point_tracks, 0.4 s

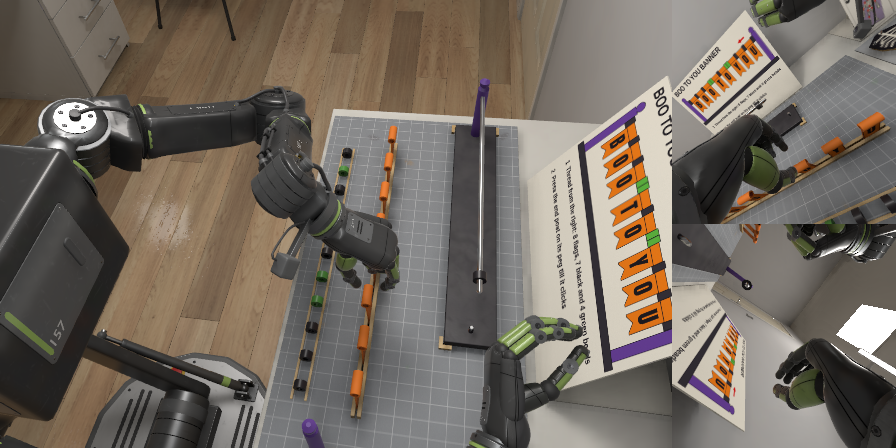R 264 136 627, 90 -43 9, -43 -84 32, 6, tips 15 36 124, 21 58 125, 4 58 125, -13 58 122, -28 60 109. L 52 87 828, 8 59 81, -98 -8 16, 15, tips 15 -26 124, 15 -68 126, 6 -43 74, -10 -40 66, -21 -39 59. Base. Camera 844, -7 -58 -81
0: (476.2, 393.5, 0.616)
1: (576.6, 355.3, 0.622)
2: (563.3, 334.0, 0.631)
3: (0.015, 0.036, 0.124)
4: (0.021, 0.058, 0.125)
5: (0.004, 0.058, 0.125)
6: (-0.013, 0.058, 0.122)
7: (-0.028, 0.060, 0.109)
10: (366.9, 235.9, 0.732)
11: (358.2, 280.7, 0.831)
12: (381.5, 283.0, 0.826)
13: (0.015, -0.026, 0.124)
14: (0.015, -0.068, 0.126)
15: (0.006, -0.043, 0.074)
16: (-0.010, -0.040, 0.066)
17: (-0.021, -0.039, 0.059)
base: (0.000, 0.000, 0.000)

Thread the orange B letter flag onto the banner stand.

0: (476.5, 393.8, 0.616)
1: (577.0, 355.9, 0.622)
2: (563.6, 334.3, 0.631)
4: (0.021, 0.057, 0.126)
7: (-0.027, 0.060, 0.109)
10: (364.9, 248.6, 0.761)
11: (356.1, 290.2, 0.860)
12: (378.6, 292.7, 0.855)
15: (0.007, -0.043, 0.074)
